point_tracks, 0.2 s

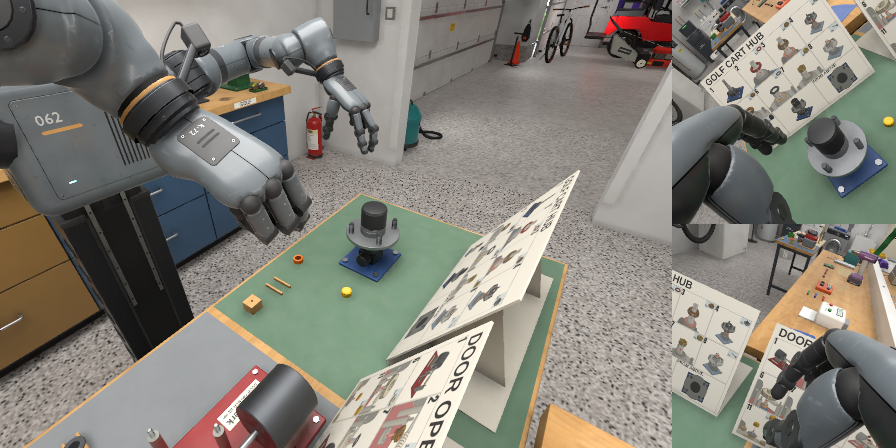R -63 -4 372, 19 61 77, 83 32 -46, 9, tips 17 28 124, 25 64 125, 6 44 75, -13 40 66. L 24 -191 778, 0 82 58, -79 -36 50, 96, tips 17 13 122, 29 -105 124, 6 -107 125, -13 -40 67. Camera 554, 0 -82 -57
0: (231.0, 129.8, 0.280)
1: (267.9, 215.3, 0.379)
2: (287.9, 223.9, 0.365)
3: (0.017, 0.028, 0.124)
4: (0.025, 0.064, 0.125)
5: (0.006, 0.044, 0.075)
6: (-0.013, 0.040, 0.066)
10: (346.7, 84.3, 0.708)
11: (325.9, 133.7, 0.807)
12: (366.6, 145.7, 0.749)
13: (0.017, 0.013, 0.122)
14: (0.029, -0.105, 0.124)
15: (0.006, -0.107, 0.125)
16: (-0.013, -0.040, 0.067)

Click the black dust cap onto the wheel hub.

0: (232.4, 130.3, 0.281)
1: (268.7, 215.5, 0.380)
2: (288.6, 224.0, 0.367)
3: (0.017, 0.027, 0.124)
4: (0.026, 0.065, 0.125)
5: (0.006, 0.044, 0.074)
10: (347.2, 84.6, 0.710)
11: (326.3, 133.9, 0.808)
12: (367.0, 145.8, 0.750)
14: (0.029, -0.106, 0.124)
